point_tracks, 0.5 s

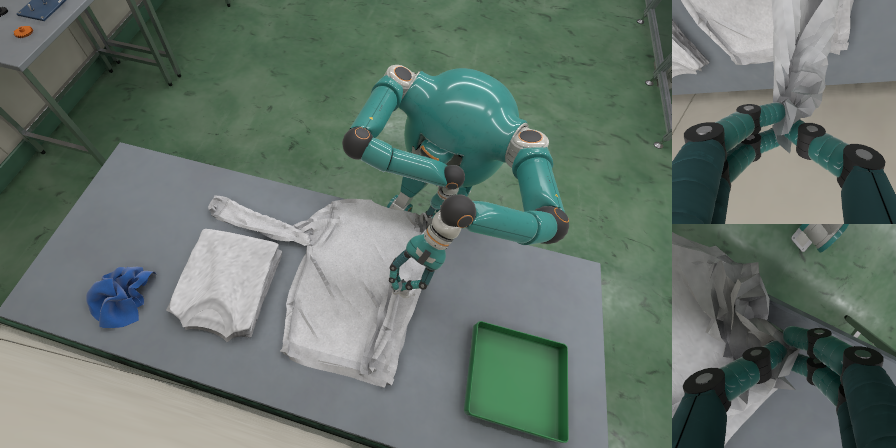R 362 -25 1327, 6 49 87, 97 -23 6, 0, tips 0 -6 143, 12 7 146, -12 7 146. L 158 147 915, -42 74 52, 81 57 -15, 0, tips 0 6 143, 12 -7 145, -12 -7 145. Base. Camera 1218, 1 -47 -88
0: (444.0, 197.2, 1.222)
1: (434.8, 216.4, 1.326)
2: (440.2, 215.1, 1.328)
3: (0.000, -0.006, 0.143)
4: (0.012, 0.007, 0.146)
5: (-0.012, 0.007, 0.146)
10: (427.0, 248.7, 0.852)
11: (403.2, 285.8, 0.913)
12: (396.4, 281.0, 0.916)
13: (0.000, 0.006, 0.143)
14: (0.012, -0.007, 0.145)
15: (-0.012, -0.007, 0.145)
base: (0.000, 0.000, 0.000)

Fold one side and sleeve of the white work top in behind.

0: (433.5, 193.9, 1.220)
1: (427.9, 213.6, 1.323)
2: (433.4, 212.1, 1.323)
3: (0.000, 0.004, 0.138)
4: (0.012, -0.001, 0.142)
5: (-0.012, -0.002, 0.142)
10: (401.3, 238.9, 0.869)
11: (374.8, 275.2, 0.924)
12: (368.2, 270.5, 0.923)
13: (0.000, -0.004, 0.138)
14: (0.012, 0.001, 0.141)
15: (-0.012, 0.001, 0.142)
